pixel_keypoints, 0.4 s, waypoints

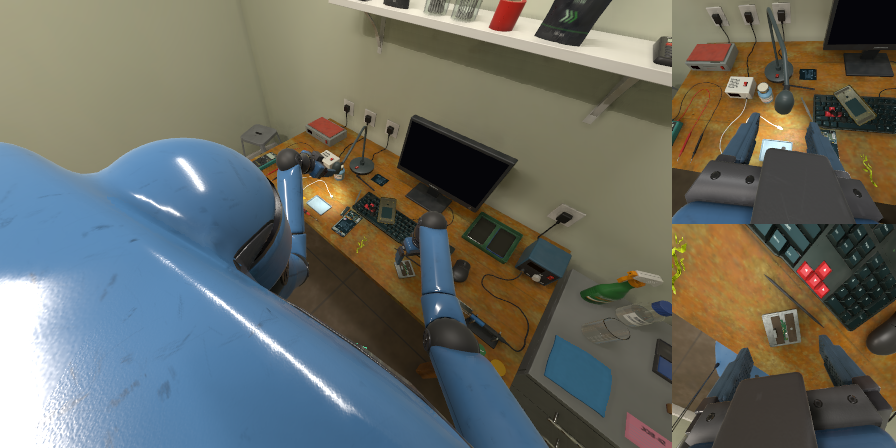R 281 129 836, 0 58 82, 99 -12 8, 94. L -43 -222 865, 44 -16 89, 68 70 -21, 66. Camera 851, 0 -58 -81

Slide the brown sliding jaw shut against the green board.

R586519474561549476590543477 L471409500
